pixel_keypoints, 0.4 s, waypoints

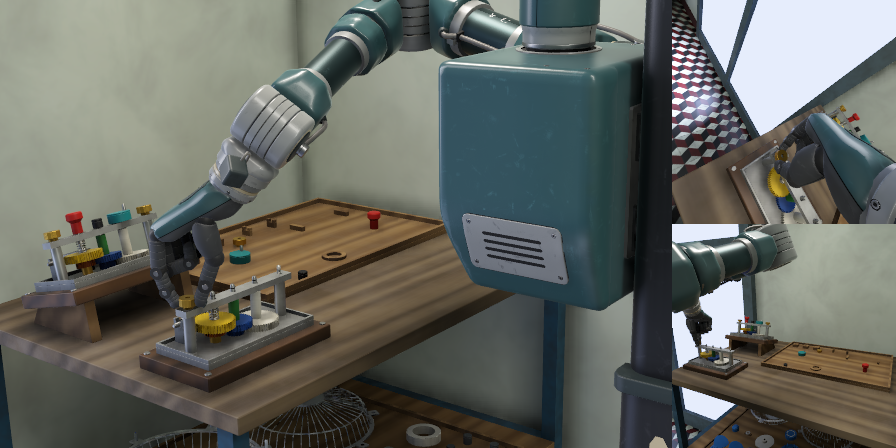R -169 83 1283, 3 96 28, -99 -2 17, 4, tips 13 34 123, 16 62 125, 6 45 63, -10 43 56, -22 42 51. Camera 518, -3 -96 -27

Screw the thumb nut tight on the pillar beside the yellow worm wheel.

R346455501361606501345605501t511540477i508459476m500500500r500500500l500500500
